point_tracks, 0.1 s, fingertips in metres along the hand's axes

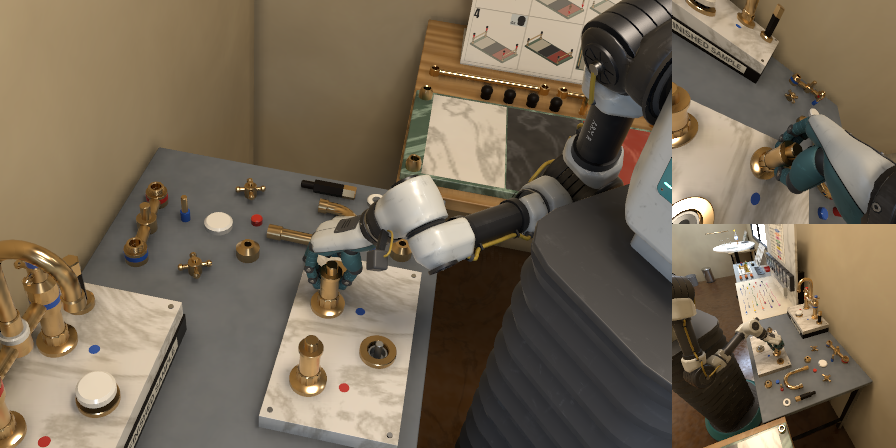R -8 91 1149, -8 72 69, -93 -30 21, 18, tips 11 30 123, 25 65 126, 6 61 124, -10 43 56, -22 42 51. Base. Camera 938, 8 -72 -69
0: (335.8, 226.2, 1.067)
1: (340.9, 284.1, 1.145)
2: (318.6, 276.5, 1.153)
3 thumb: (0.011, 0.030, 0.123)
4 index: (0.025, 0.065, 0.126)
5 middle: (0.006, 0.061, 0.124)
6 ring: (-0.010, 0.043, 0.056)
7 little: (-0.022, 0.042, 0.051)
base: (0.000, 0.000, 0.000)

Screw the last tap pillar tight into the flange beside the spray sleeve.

0: (335.3, 227.0, 1.064)
1: (336.3, 284.0, 1.143)
2: (322.4, 279.2, 1.148)
3 thumb: (0.016, 0.038, 0.121)
4 index: (0.023, 0.058, 0.124)
5 middle: (0.006, 0.057, 0.123)
6 ring: (-0.010, 0.044, 0.055)
7 little: (-0.021, 0.041, 0.051)
base: (0.000, 0.000, 0.001)
